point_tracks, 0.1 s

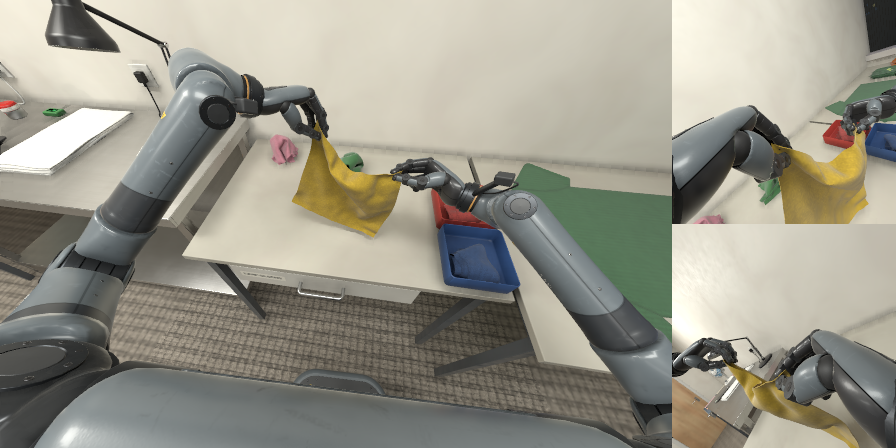R 139 -104 509, -99 8 8, -2 -81 58, 0, tips 19 47 120, 24 57 124, 6 51 121, -14 43 56. L -39 -190 485, 46 50 74, -60 79 -16, 0, tips 16 -47 120, 24 -56 125, 6 -57 124, -13 -51 121. Base. Head 6 52. Camera 1416, 0 -62 -79
0: (452.1, 171.2, 0.500)
1: (397.6, 179.7, 0.504)
2: (396.0, 173.6, 0.515)
3: (0.019, 0.047, 0.120)
4: (0.024, 0.057, 0.124)
5: (0.006, 0.051, 0.121)
6: (-0.014, 0.043, 0.056)
10: (281.1, 80.1, 0.396)
11: (313.9, 137.5, 0.483)
12: (319.7, 130.6, 0.486)
13: (0.016, -0.047, 0.120)
14: (0.024, -0.056, 0.125)
15: (0.006, -0.057, 0.124)
16: (-0.013, -0.051, 0.121)
base: (0.000, 0.000, 0.000)
head: (0.104, 0.908)

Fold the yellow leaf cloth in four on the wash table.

0: (460.8, 168.5, 0.478)
1: (402.4, 180.7, 0.498)
2: (401.2, 174.0, 0.509)
3: (0.022, 0.073, 0.106)
4: (0.023, 0.041, 0.117)
5: (0.006, 0.041, 0.115)
6: (-0.013, 0.043, 0.056)
10: (280.7, 90.7, 0.402)
11: (314.1, 144.8, 0.489)
12: (319.1, 137.8, 0.493)
13: (0.021, -0.072, 0.106)
14: (0.022, -0.036, 0.115)
15: (0.006, -0.046, 0.120)
head: (0.102, 0.907)
